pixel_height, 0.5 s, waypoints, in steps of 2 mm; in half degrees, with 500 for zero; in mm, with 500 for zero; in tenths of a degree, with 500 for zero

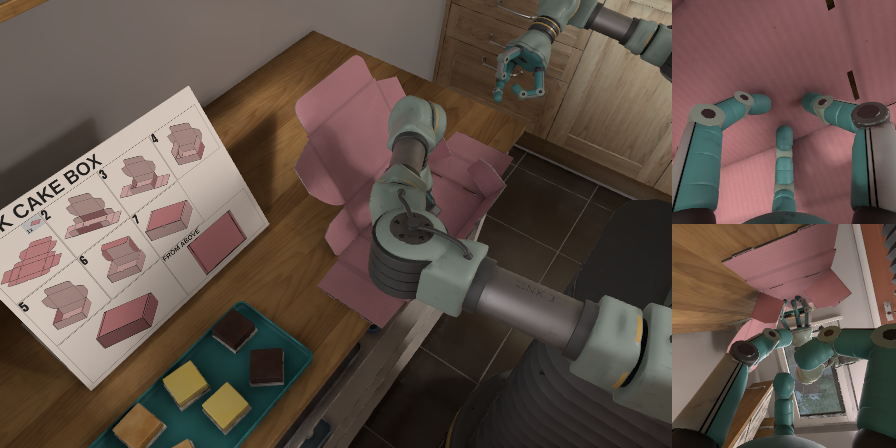R 353 713 914, -56 52 -64, 28 -61 -74, 9, tips 0 0 146, 16 9 109, -16 9 108. L 134 809 660, -1 100 -1, -58 -1 -81, 33, tips 0 27 146, 20 -11 145, -20 -11 145. Base. Camera 1686, 1 78 62, 100 -1 0

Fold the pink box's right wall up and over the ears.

R499095487499500500532t500462508i519511529m481511529 L399218434501500499511t500501501i507496503m494497502 B500500500
